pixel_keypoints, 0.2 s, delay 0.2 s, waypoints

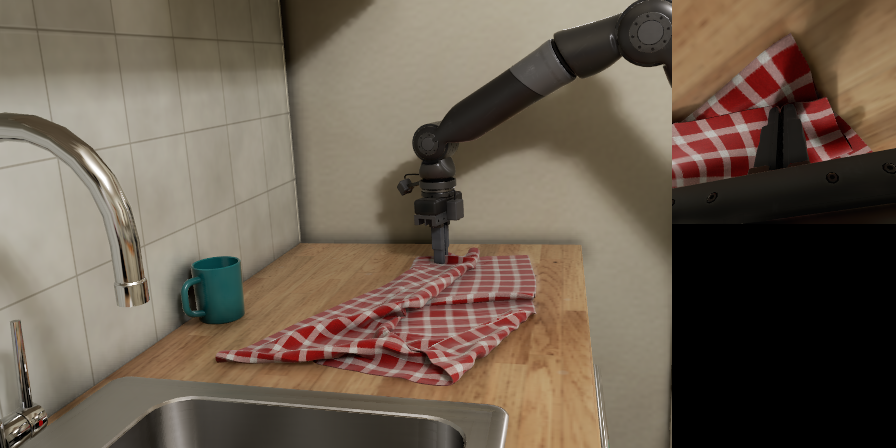R 204 63 1324, 8 97 21, 59 -21 78, 3. Camera 369, -7 -97 -21

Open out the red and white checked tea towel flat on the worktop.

R601457500600551499607546502
